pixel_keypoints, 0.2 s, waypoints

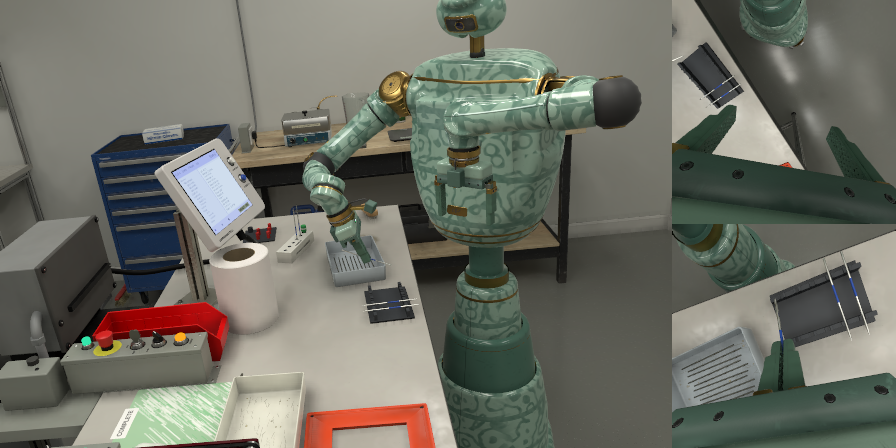R 77 86 1547, 47 80 37, -7 45 -89, 2. L 286 -21 1315, 11 92 37, 74 18 -65, 110. Base. Camera 769, -11 -92 -37

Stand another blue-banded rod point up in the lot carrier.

R502478524516534524516537529 L626406500654492500603477500 B500500500
